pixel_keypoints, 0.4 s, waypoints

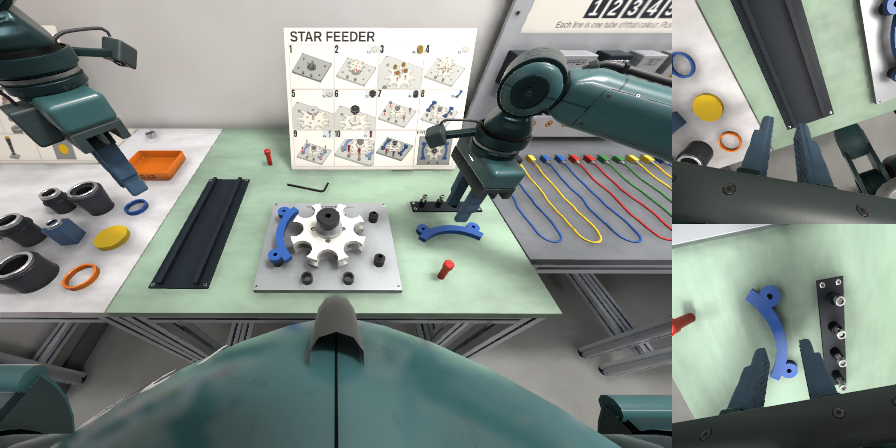R 225 -31 438, -2 65 76, -5 -76 64, 32. L -290 -60 333, 1 67 75, 82 42 -38, 22. Base. Head 0 49. Camera 372, 0 -66 -75

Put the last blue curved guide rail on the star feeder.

R641431595 L218295500 E499500
